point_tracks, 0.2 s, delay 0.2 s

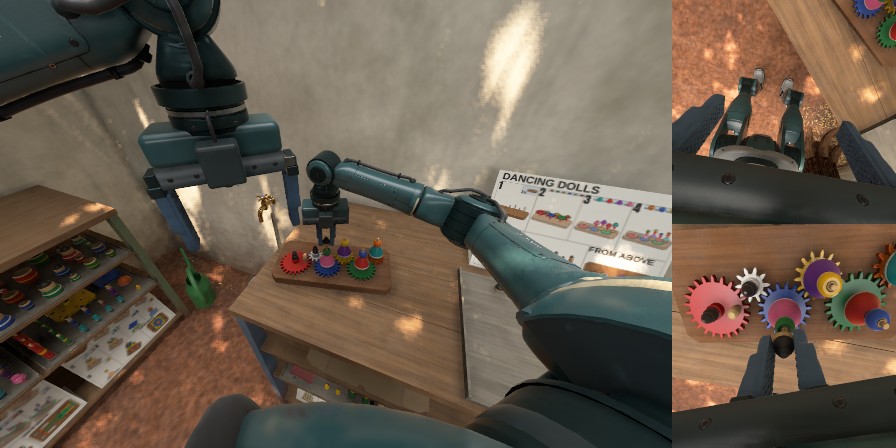R -26 45 606, -1 78 62, 100 -3 5, 20. L -112 2 279, 0 78 62, 92 -24 30, 110. Base. Camera 551, 0 -78 -62
0: (324.3, 202.2, 0.532)
1: (317.9, 239.7, 0.605)
2: (332.6, 239.2, 0.607)
10: (212.2, 122.1, 0.204)
11: (296.0, 212.9, 0.298)
12: (186.3, 238.4, 0.259)
base: (0.000, 0.000, 0.000)

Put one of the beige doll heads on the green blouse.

0: (324.9, 205.6, 0.538)
1: (319.8, 242.3, 0.611)
2: (331.7, 241.9, 0.613)
